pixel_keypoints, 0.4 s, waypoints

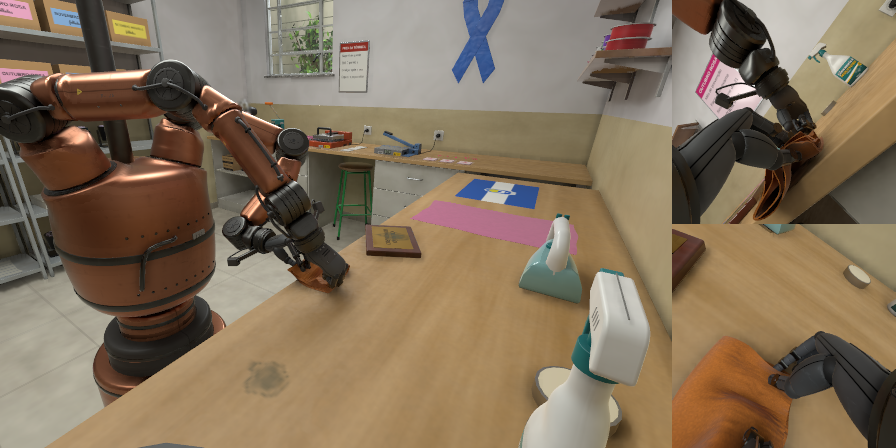R -7 129 732, -3 70 72, 82 43 -38, 0, tips 11 28 104, 14 42 104, 5 37 56, -8 35 50. L -75 99 750, 68 72 -14, -55 62 56, 1, tips 12 -27 106, 22 -40 105, 5 -42 106, -8 -36 47. Camera 1246, 2 -93 -36

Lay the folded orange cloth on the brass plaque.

R497522489488567497504582484t501487500i498525500m500500503r500500505 L434506500466564497469559502t503475491i493511495m499510494r500500500
